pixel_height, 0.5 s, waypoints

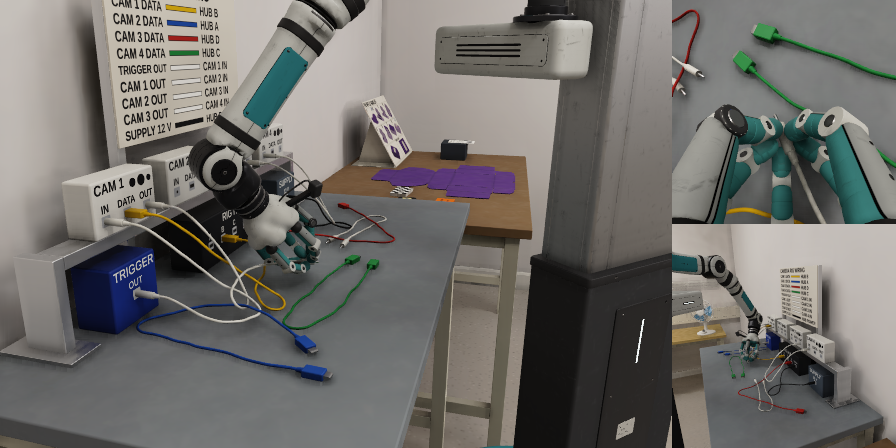R -57 358 982, 51 76 41, -58 65 -48, 16, tips 0 -16 143, 14 -5 142, 11 12 144, -11 11 144, -13 -4 143. Base. Camera 401, 0 29 96, 100 0 0

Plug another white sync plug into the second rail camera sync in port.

R302230091501441500485t500500500i499500500m495498498r504498498l501501499 B500500500
